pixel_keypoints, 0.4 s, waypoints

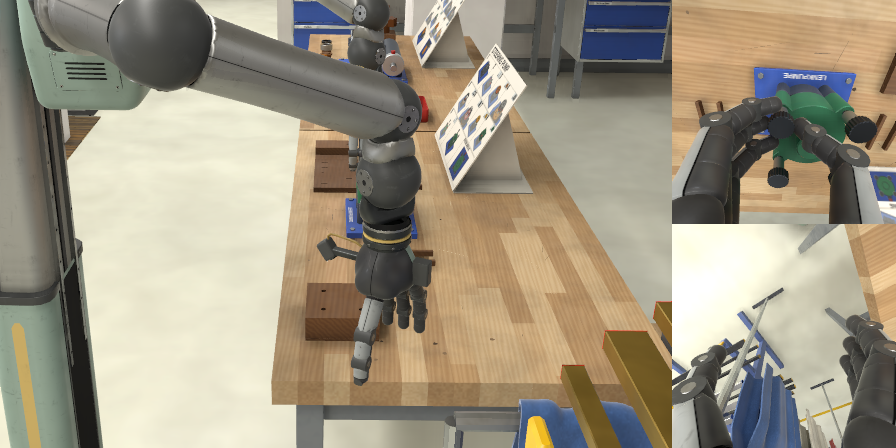R 62 154 1159, 0 90 43, 44 -39 81, 122, tips 0 -71 144, 23 69 147, 0 69 147, -23 69 147. L 58 -128 1888, -1 91 41, 2 -41 91, 22, tips 0 18 144, 23 -11 144, 0 -22 147, -23 -11 144. Base. Camera 806, 1 -91 -41

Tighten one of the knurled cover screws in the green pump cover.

R549554500523720498568637501t500500500i500501500m500500500r500500500 L529326499532407493523410505t500490496i500500500m500513496r500500500 B500500500
